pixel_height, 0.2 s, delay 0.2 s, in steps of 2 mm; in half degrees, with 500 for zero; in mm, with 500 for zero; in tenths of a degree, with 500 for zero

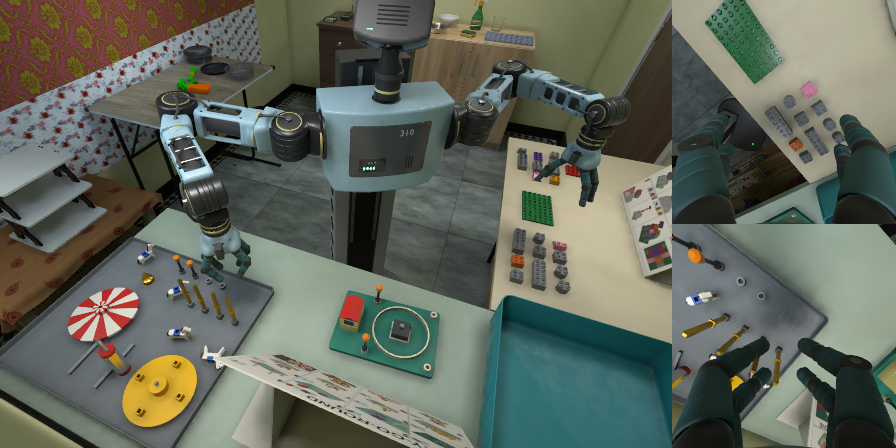R -246 649 528, 0 100 -1, 97 0 23, 28, tips 18 -22 131, 19 22 131, -19 22 131, -19 -22 131. L 640 597 784, -1 100 -1, 54 0 -84, 112, tips 19 66 131, 19 -66 131, -19 -66 131, -19 66 131. Base. Camera 1575, 0 69 73, 100 -1 0

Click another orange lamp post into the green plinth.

R192255455501508500499t500500500i500500500m500500500r500500500 L563186489500500500500t500500500r500500500 B500500500
